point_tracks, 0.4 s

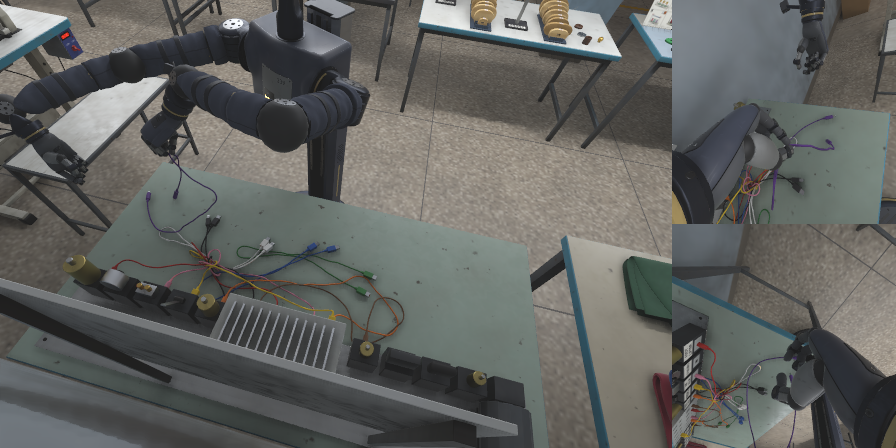R -718 -128 906, 82 56 8, -36 40 84, 10, tips 18 29 107, 18 65 108, 6 43 74, -10 41 66, -22 40 59. L -456 -196 868, -10 50 86, 85 -40 33, 0, tips 16 -39 123, 17 -54 124, 7 -45 63, -10 -43 56, -22 -42 51. Base. Camera 862, 5 -57 -82
0: (43.8, 153.3, 0.896)
1: (80.1, 174.8, 0.893)
2: (83.4, 180.5, 0.918)
3: (0.018, 0.029, 0.107)
4: (0.018, 0.065, 0.108)
5: (0.006, 0.043, 0.074)
6: (-0.010, 0.041, 0.066)
7: (-0.022, 0.040, 0.059)
10: (149.6, 116.1, 0.765)
11: (170.9, 149.8, 0.871)
12: (163.4, 152.1, 0.864)
13: (0.016, -0.039, 0.123)
14: (0.017, -0.054, 0.124)
15: (0.007, -0.045, 0.063)
16: (-0.010, -0.043, 0.056)
17: (-0.022, -0.042, 0.051)
base: (0.000, 0.000, 0.000)

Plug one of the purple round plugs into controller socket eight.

0: (43.7, 153.2, 0.896)
1: (80.0, 174.8, 0.893)
2: (83.4, 180.4, 0.918)
3: (0.017, 0.028, 0.106)
4: (0.018, 0.066, 0.108)
5: (0.006, 0.044, 0.074)
10: (153.8, 134.3, 0.779)
11: (174.3, 165.2, 0.885)
12: (166.7, 167.7, 0.879)
13: (0.017, -0.062, 0.113)
14: (0.020, -0.033, 0.114)
17: (-0.021, -0.042, 0.051)
